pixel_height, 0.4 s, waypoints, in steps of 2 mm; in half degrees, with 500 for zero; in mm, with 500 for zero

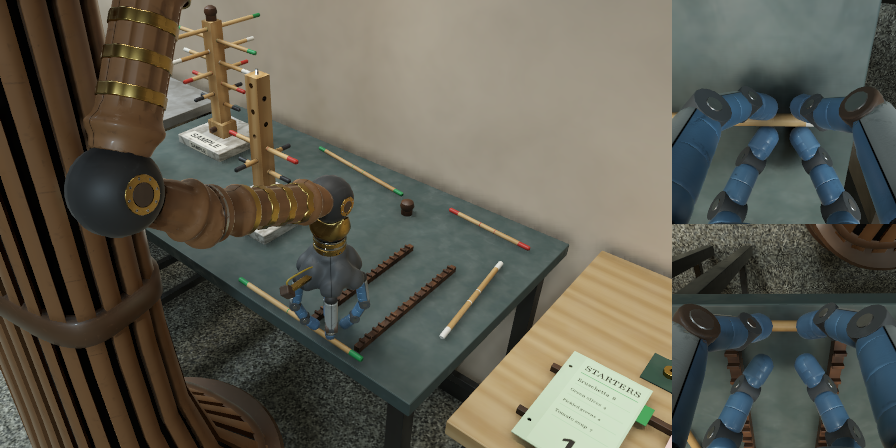R -8 842 896, 0 100 0, -5 0 100, 36, tips 0 -28 179, 28 0 179, 0 28 179, -28 0 179. L -643 878 1634, 0 100 0, -100 0 -2, 23, tips 0 21 179, 21 0 179, 0 -21 179, -22 0 179. Camera 1657, 0 56 83, 100 -1 0

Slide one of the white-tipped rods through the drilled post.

R329320407500500500501i501500500m500500500r499500500 L116156388500500500478t500493497i490500496m501509497r508501497
